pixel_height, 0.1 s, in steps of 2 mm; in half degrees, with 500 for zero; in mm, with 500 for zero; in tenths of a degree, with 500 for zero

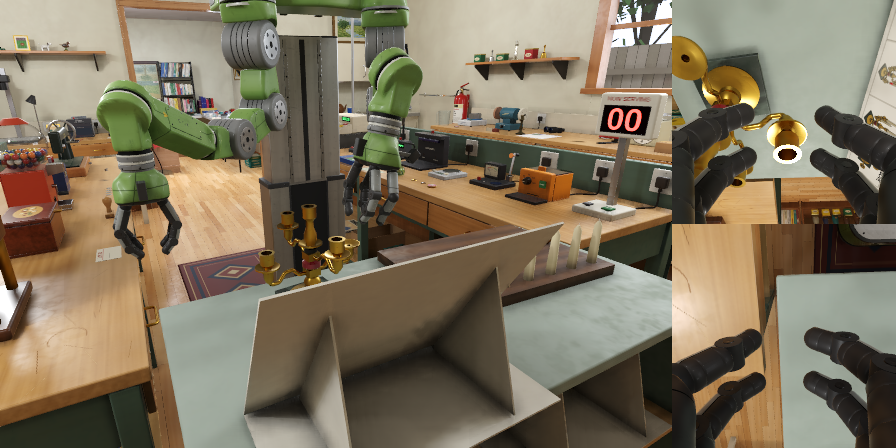R -356 291 722, 0 100 0, 89 0 45, 29, tips 18 -23 147, 18 22 147, -18 22 147, -18 -22 147. L 49 240 740, -22 97 -12, 41 -2 -91, 42, tips 18 29 146, 18 -29 147, -18 -29 147, -18 29 147. Base. Camera 1321, -1 33 94, 100 2 0

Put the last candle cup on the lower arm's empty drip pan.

R151245515500500500501t500500499i500500500m500500500r500500500 L389209538501499500499t500500500i500500500m500500500r500500500 B500500500
